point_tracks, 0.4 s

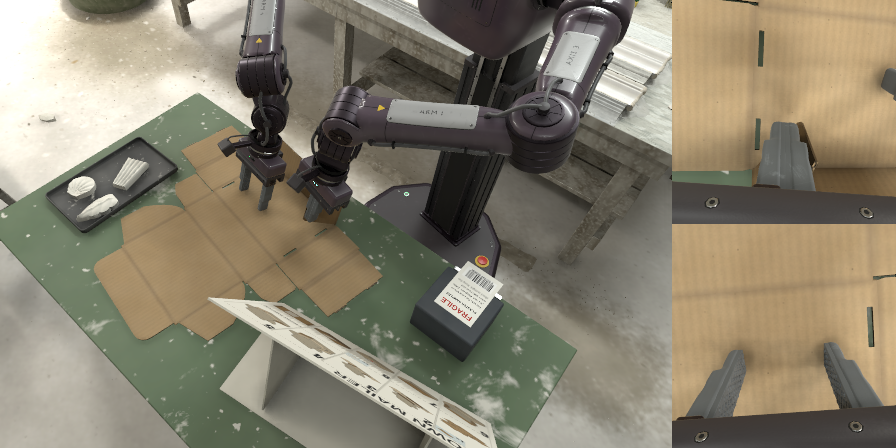R -181 -64 1102, -26 72 64, -64 -63 44, 62. L -50 -19 1027, -28 61 74, -61 -71 35, 0. Base. Camera 1690, 3 -59 -80
0: (261.9, 149.4, 1.026)
1: (263.4, 205.3, 1.084)
2: (242.2, 183.0, 1.120)
10: (326.2, 173.9, 0.938)
11: (307.8, 210.4, 1.031)
12: (313.5, 217.3, 1.024)
base: (0.000, 0.000, 0.000)

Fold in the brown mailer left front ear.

0: (262.5, 153.4, 1.035)
1: (264.2, 208.5, 1.094)
2: (243.1, 186.1, 1.130)
10: (329.5, 163.3, 0.916)
11: (309.8, 203.1, 1.006)
12: (315.8, 210.0, 0.998)
